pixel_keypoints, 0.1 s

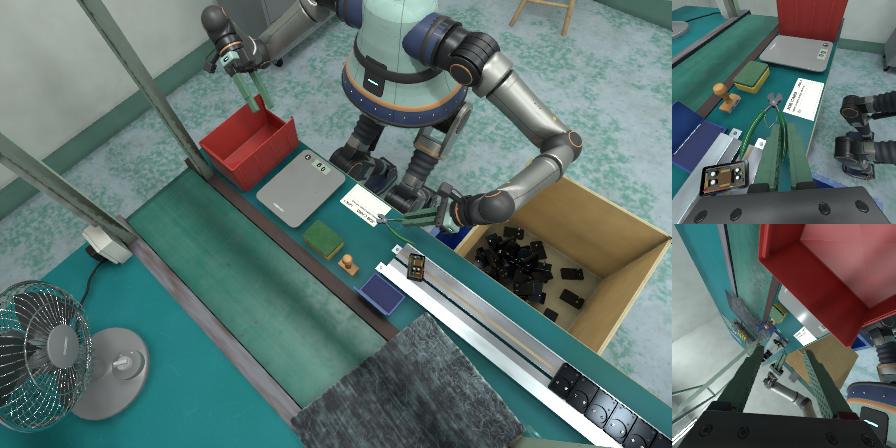R -188 -302 999, 47 87 16, 41 -38 83, 58. L 181 -10 974, -66 11 74, 30 -87 39, 9. Camera 964, -9 -44 -89

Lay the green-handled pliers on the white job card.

R402257500 L595469532558470530556480534
